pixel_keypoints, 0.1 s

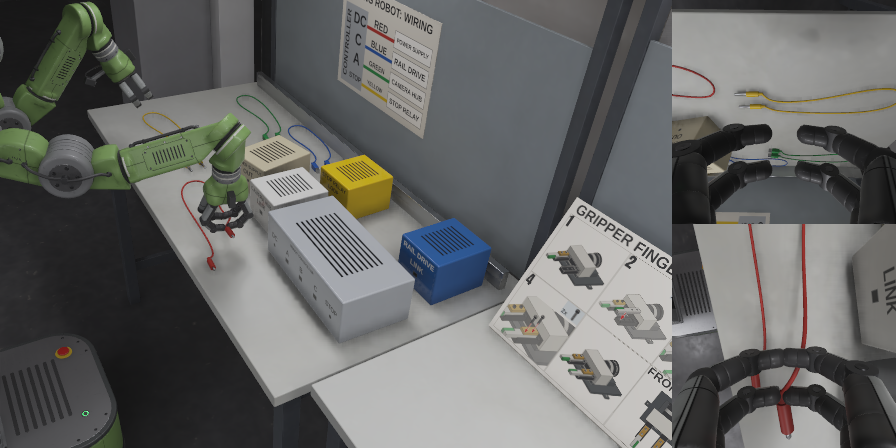R -251 1 1444, -14 69 71, 92 -18 35, 0, tips 18 -5 131, 18 5 132, -18 6 129, -18 -11 129. L -513 -332 1699, 35 60 72, -51 -52 68, 20, tips 18 18 131, 18 -18 130, -18 -18 130, -18 18 130. Base. Camera 1726, 7 -82 -57

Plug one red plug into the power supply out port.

R390439499384499499393497499t500516487i500474478m500479485r500522485 L280260500305307502311318498t500501500i500500500m500500500r500500500 B500500500
